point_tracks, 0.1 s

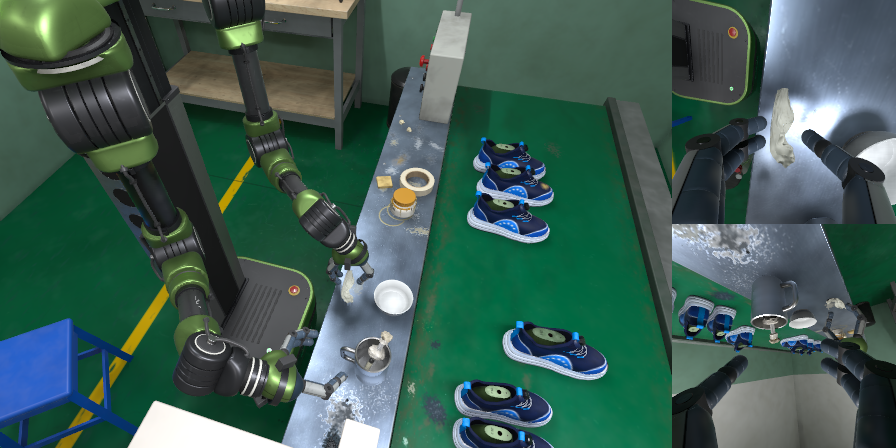R -23 257 755, 65 -2 76, -62 -60 51, 79, tips 0 -49 145, 12 48 147, -12 48 146. L 36 145 1046, 1 64 77, 98 15 -14, 38, tips 0 28 145, 12 -27 147, -12 -27 147. Camera 1680, -1 -64 -77
0: (275.3, 376.5, 0.664)
1: (339.1, 377.1, 0.729)
2: (308.1, 337.3, 0.780)
3: (0.000, -0.049, 0.145)
4: (0.012, 0.048, 0.147)
5: (-0.012, 0.048, 0.146)
10: (349.3, 250.9, 0.954)
11: (359.2, 279.2, 1.042)
12: (337.8, 275.6, 1.050)
13: (0.000, 0.028, 0.145)
14: (0.012, -0.027, 0.147)
15: (-0.012, -0.027, 0.147)

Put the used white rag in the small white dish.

0: (275.3, 376.6, 0.664)
1: (339.3, 377.3, 0.729)
2: (308.0, 337.2, 0.780)
3: (0.000, -0.048, 0.145)
10: (349.1, 253.2, 0.961)
11: (358.9, 281.2, 1.049)
12: (337.8, 277.6, 1.057)
